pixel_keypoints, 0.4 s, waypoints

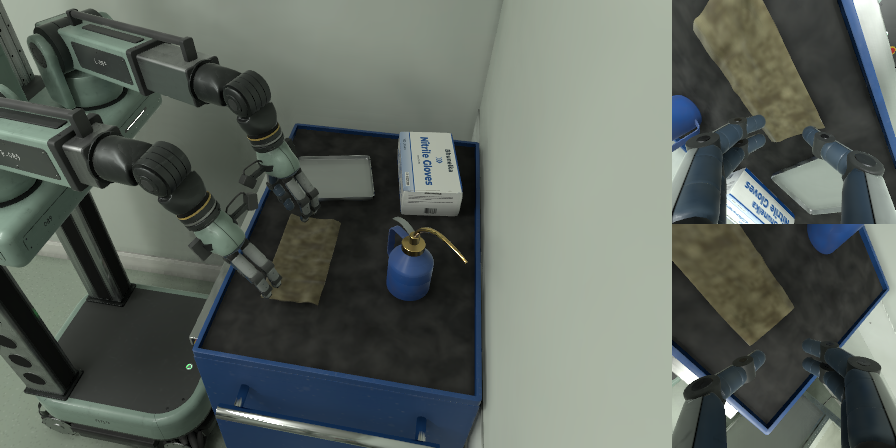R -125 93 847, 48 69 54, 62 18 -77, 40, tips 0 -29 145, 12 28 147, -12 28 147. L -73 -32 992, 30 74 61, -68 -29 68, 40, tips 0 29 146, 12 -28 146, -12 -28 146. Camera 733, 0 -72 -69

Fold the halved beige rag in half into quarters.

R367524450412583459416620446t500500500i500501500m500501500 L450409468461476476467501474i500500500m500500500
